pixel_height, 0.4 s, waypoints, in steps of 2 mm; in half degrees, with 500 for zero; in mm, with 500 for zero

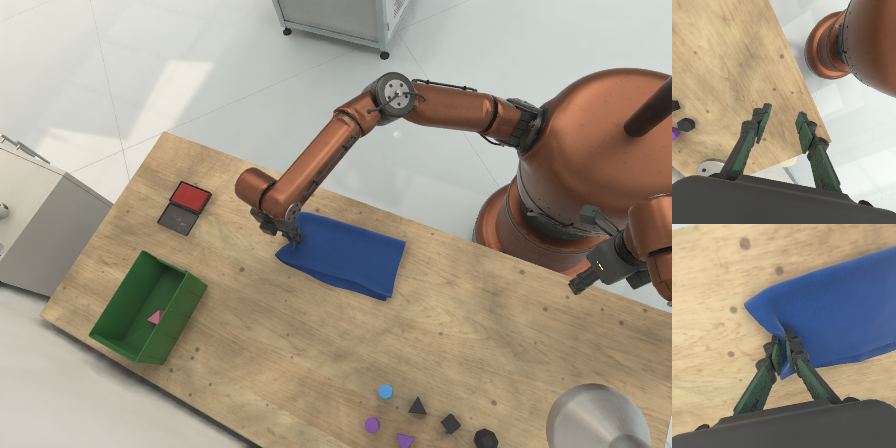R -282 1047 418, 5 100 -3, 92 -5 -38, 8. L 350 864 222, 0 100 0, 93 0 37, 46. Camera 1972, -15 91 39, 99 16 0

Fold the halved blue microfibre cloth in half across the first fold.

R293234470500500500497 L590279554
